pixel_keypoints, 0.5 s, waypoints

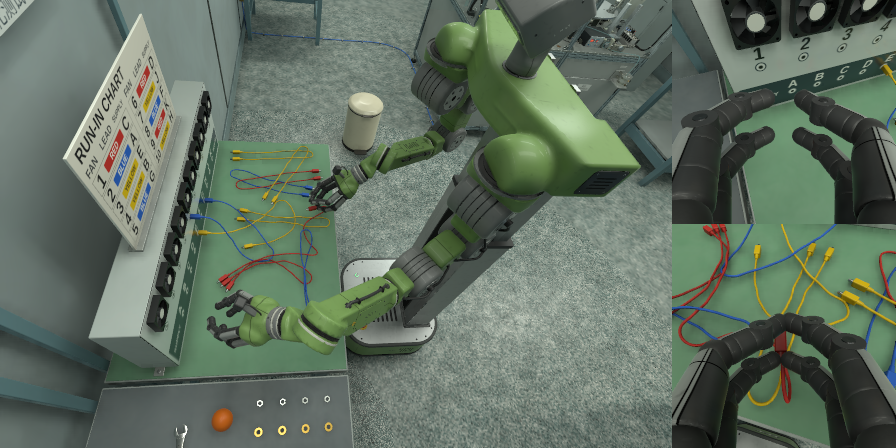R -62 -69 1079, -82 51 24, -35 -79 50, 0, tips 18 -3 146, 18 5 148, -18 4 146, -18 -11 146. L -241 198 712, -85 7 52, 27 -78 56, 15, tips 18 16 146, 18 -16 147, -18 -16 147, -18 16 146. Base. Camera 941, 11 -56 -82

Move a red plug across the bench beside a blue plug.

R505443552476473555474466554t500530479i500455462m500460467r500542468 L428643502390625503382652498t500500501i500500500m500499500r500500500 B500500500
